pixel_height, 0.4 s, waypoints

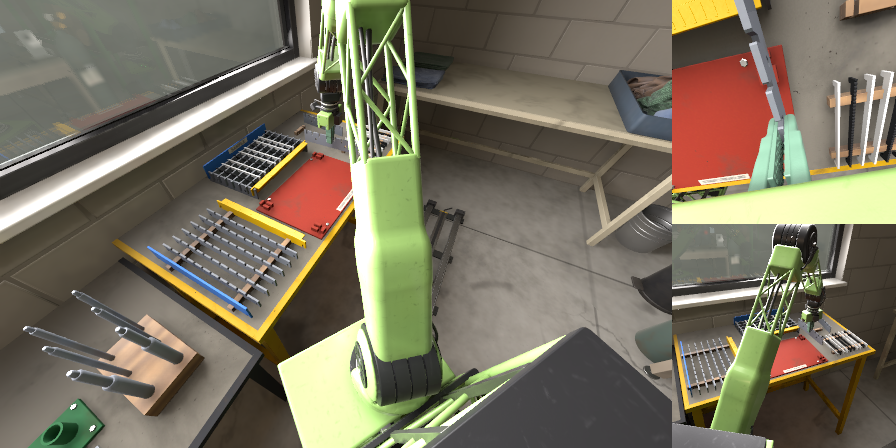R -22 545 900, 0 100 0, 43 0 90, 5. Base. Camera 627, 0 76 65, 100 0 0

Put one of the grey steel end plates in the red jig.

R339153058500506499497 B500499500
